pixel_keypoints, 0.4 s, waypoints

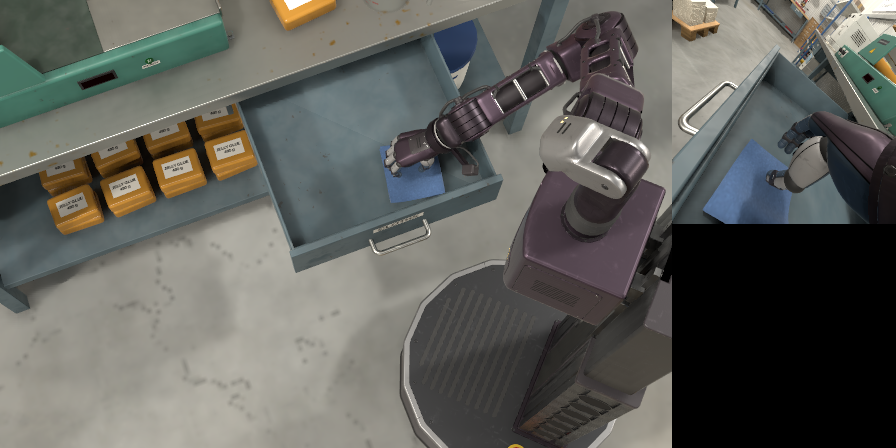R 141 -103 1905, 1 31 95, -99 13 -3, 32, tips 12 17 104, 17 61 105, 3 62 105, -10 61 102, -23 64 92. Camera 2571, -3 -31 -95

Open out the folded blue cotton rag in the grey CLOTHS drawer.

R575391528590422526553430526t500489500i500510500m500509501r500511500l501510499
